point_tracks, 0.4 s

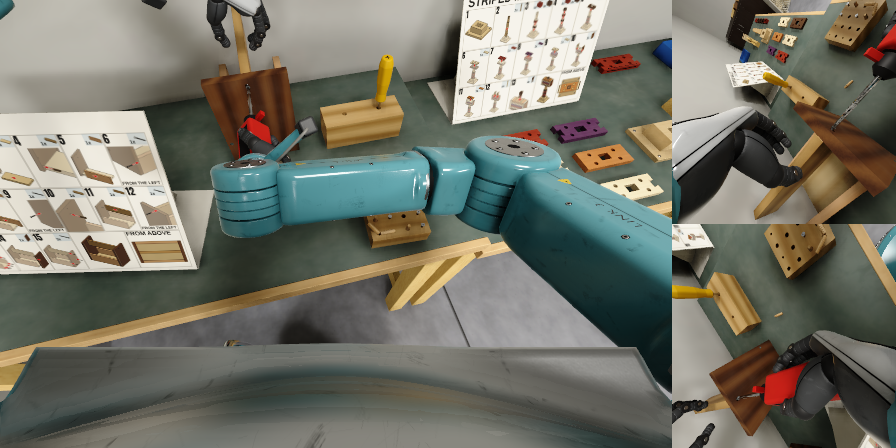R -120 -143 487, -37 -78 50, 26 43 87, 30, tips -8 22 120, 26 61 124, 6 72 125. L -179 -338 541, -25 19 95, -95 15 -28, 32, tips 15 -24 125, 21 -71 125, 4 -70 126. Base. Head 0 62. Camera 1364, 0 -47 -88
0: (283.2, 189.7, 0.427)
1: (255.5, 126.5, 0.465)
2: (269.6, 147.0, 0.508)
3: (-0.008, 0.022, 0.120)
4: (0.026, 0.061, 0.124)
5: (0.006, 0.072, 0.125)
10: (233.0, -24.9, 0.427)
11: (223.5, 39.4, 0.533)
12: (252.7, 40.2, 0.548)
13: (0.015, -0.024, 0.125)
14: (0.021, -0.071, 0.125)
15: (0.004, -0.070, 0.126)
base: (0.000, 0.000, 0.000)
head: (0.000, 1.084)

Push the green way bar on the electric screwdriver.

0: (282.8, 186.3, 0.430)
1: (258.5, 126.3, 0.474)
2: (267.9, 140.7, 0.504)
3: (0.018, 0.068, 0.102)
4: (0.020, 0.041, 0.115)
5: (0.005, 0.056, 0.119)
10: (243.9, -23.2, 0.402)
11: (228.7, 49.6, 0.500)
12: (249.5, 52.5, 0.514)
13: (0.015, -0.033, 0.125)
14: (0.021, -0.060, 0.126)
15: (0.004, -0.060, 0.126)
